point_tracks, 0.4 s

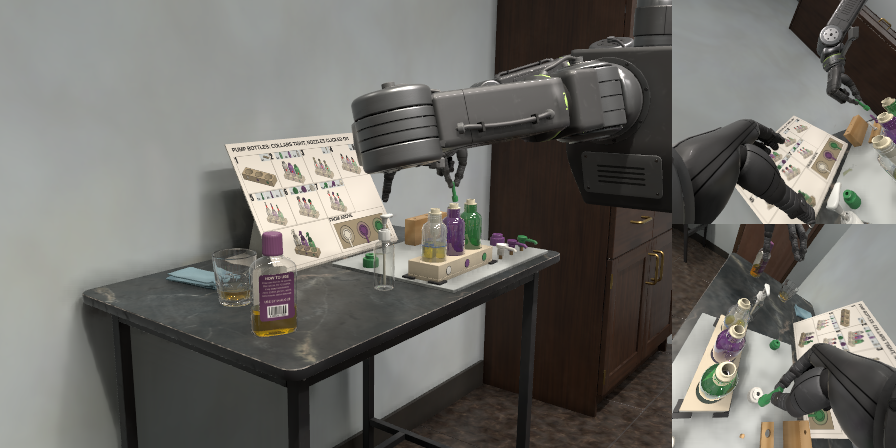R 257 -91 1531, 10 97 24, -94 17 -29, 0, tips 13 32 104, 14 45 106, 5 37 58, -8 34 51, -18 34 46. L 85 -86 1292, -7 62 78, 10 78 -62, 80, tips 13 7 104, 18 -86 105, 3 -85 106, -11 -86 103, -24 -86 87. Base. Camera 397, -1 -98 -20
0: (448.8, 126.8, 1.502)
1: (455.9, 180.7, 1.533)
2: (447.8, 182.1, 1.528)
3: (0.013, 0.032, 0.104)
4: (0.014, 0.045, 0.106)
5: (0.005, 0.037, 0.058)
6: (-0.008, 0.034, 0.051)
7: (-0.018, 0.034, 0.046)
10: (389.2, 129.2, 1.199)
11: (384.8, 196.8, 1.261)
12: (377.4, 156.9, 1.323)
13: (0.013, 0.007, 0.104)
14: (0.018, -0.086, 0.105)
15: (0.003, -0.085, 0.106)
16: (-0.011, -0.086, 0.103)
17: (-0.024, -0.086, 0.087)
base: (0.000, 0.000, 0.000)

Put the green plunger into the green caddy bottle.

0: (458.8, 118.5, 1.437)
1: (469.9, 174.0, 1.470)
2: (461.6, 176.0, 1.464)
3: (0.013, 0.036, 0.103)
4: (0.015, 0.041, 0.104)
5: (0.005, 0.037, 0.057)
10: (389.2, 129.2, 1.199)
11: (384.8, 196.7, 1.261)
12: (377.5, 156.8, 1.323)
13: (0.013, 0.007, 0.105)
15: (0.004, -0.086, 0.106)
16: (-0.011, -0.086, 0.102)
17: (-0.023, -0.086, 0.087)
